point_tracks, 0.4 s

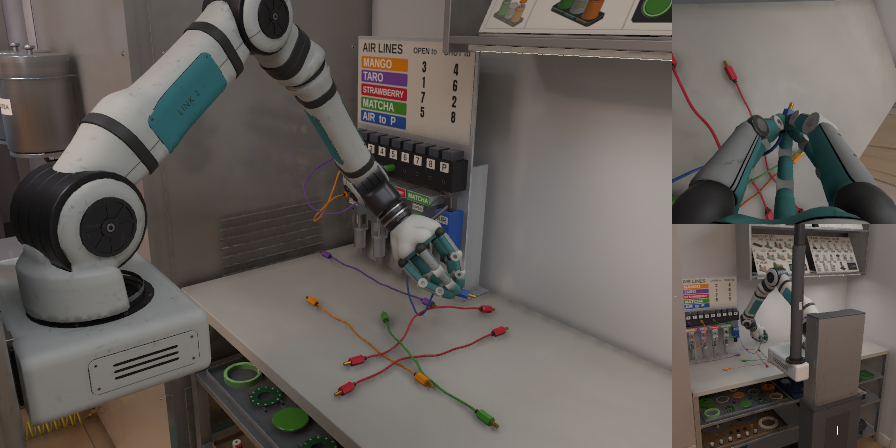R 215 112 1107, 63 77 -11, -59 39 -70, 8, tips 0 -9 148, 10 -1 146, 6 11 148, -7 13 150, -13 -2 149. Base. Camera 594, 0 -95 -32
0: (410.1, 233.9, 1.121)
1: (455.9, 280.7, 1.117)
2: (448.9, 287.7, 1.097)
3: (0.000, -0.009, 0.148)
4: (0.010, -0.001, 0.146)
5: (0.006, 0.011, 0.148)
6: (-0.007, 0.013, 0.150)
7: (-0.013, -0.002, 0.149)
base: (0.000, 0.000, 0.000)

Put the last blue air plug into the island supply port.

0: (393.3, 213.1, 1.123)
1: (440.9, 254.4, 1.137)
2: (438.8, 259.5, 1.120)
3: (0.000, 0.007, 0.139)
4: (0.002, -0.001, 0.142)
5: (0.001, 0.001, 0.142)
6: (0.000, 0.000, 0.142)
7: (-0.003, 0.002, 0.144)
